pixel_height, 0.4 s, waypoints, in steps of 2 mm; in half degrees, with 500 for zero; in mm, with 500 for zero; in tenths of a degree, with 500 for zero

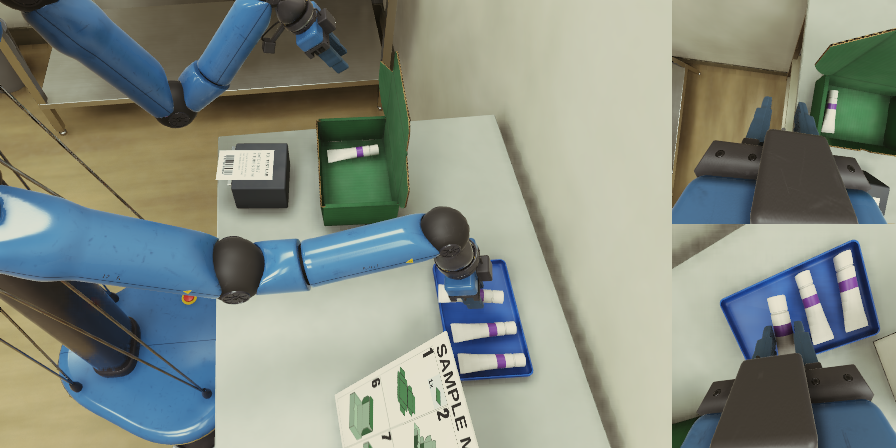R 254 887 388, 41 91 -5, -14 1 -99, 28. L 10 783 885, 57 82 7, 7 4 -100, 34. Base. Camera 1827, 0 86 52, 100 0 0

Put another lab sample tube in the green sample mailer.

R410271491500484500496 L338058522500500500501
